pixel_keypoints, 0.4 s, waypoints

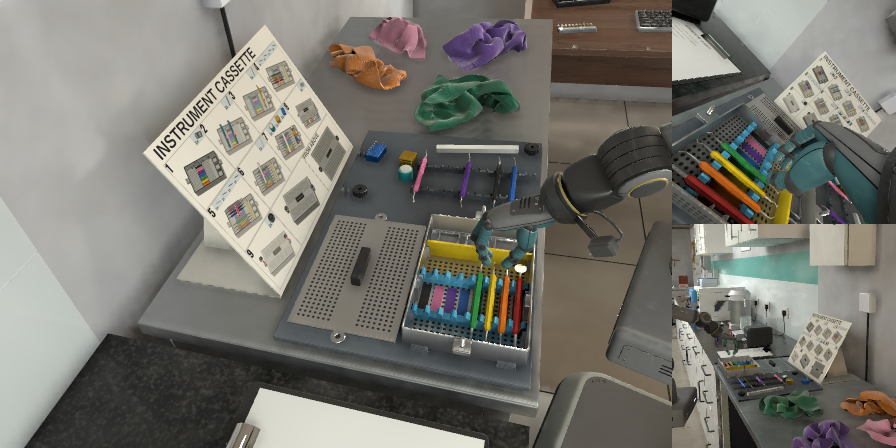R 221 48 730, -2 72 70, -94 -26 24, 13, tips 13 27 105, 18 52 105, 3 52 106. Base. Camera 642, -11 -74 -67

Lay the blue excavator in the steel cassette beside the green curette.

R694353663685451646661444645t500500500i500500500m500501500 B500500500
